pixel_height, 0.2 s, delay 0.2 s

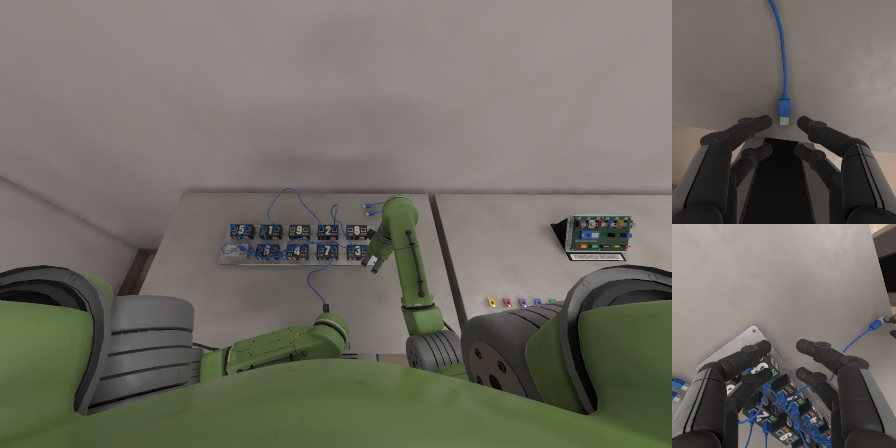R 124 694 260, -10 99 -9, -54 -13 -83, 27, tips 18 -21 146, 18 22 146, -18 21 147, -18 -22 146. L -16 793 26, 0 100 -1, 99 0 12, 27, tips 18 22 147, 18 -21 147, -18 -22 147, -18 21 147. Base. Head 0 60. Camera 839, 0 87 50, 100 0 0

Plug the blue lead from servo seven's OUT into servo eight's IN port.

R373259145500500500499t500500500i500500500m500500500r500501500 L330341045500500500501t500500500i500500500m500500500r500500500 B500500500 E499500
